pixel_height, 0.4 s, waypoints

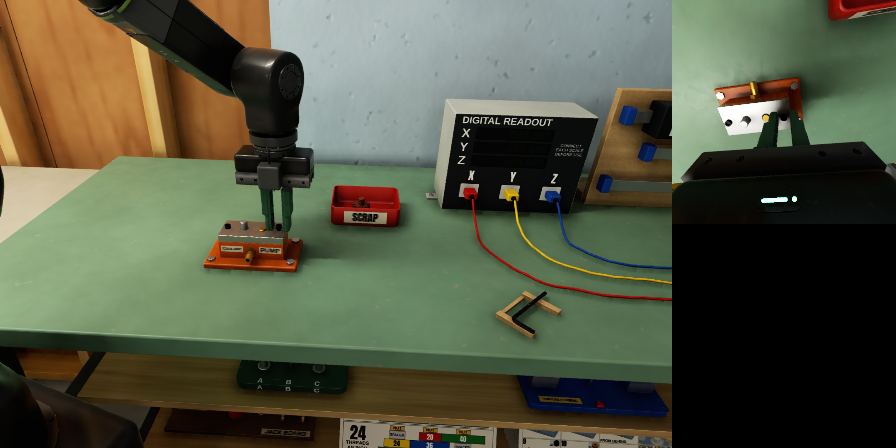R -86 347 620, 0 100 1, 99 0 -10, 17. Camera 415, 1 49 87, 100 -2 0

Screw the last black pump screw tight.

R278220068499500500494
